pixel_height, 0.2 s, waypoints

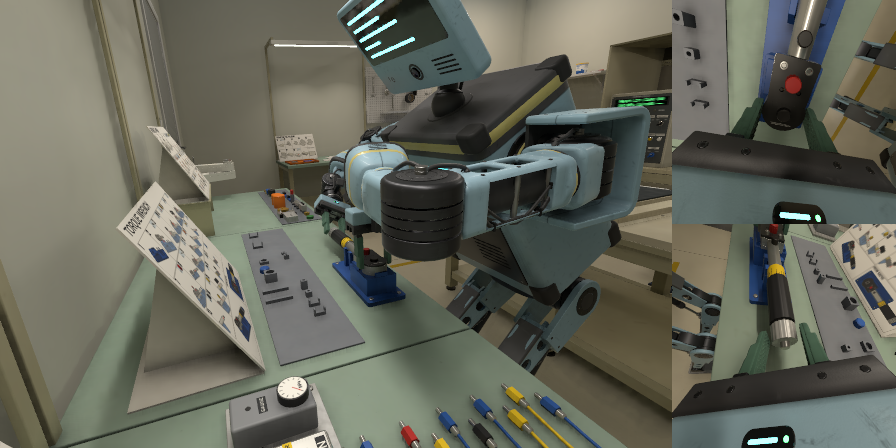R -22 312 967, 3 51 -86, -84 -46 -30, 43. L 68 297 704, 0 100 -1, 94 0 33, 56. Base. Camera 368, -2 28 96, 100 6 0

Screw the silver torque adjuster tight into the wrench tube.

R334231056494500518500 L373259071500500500490 B500500500
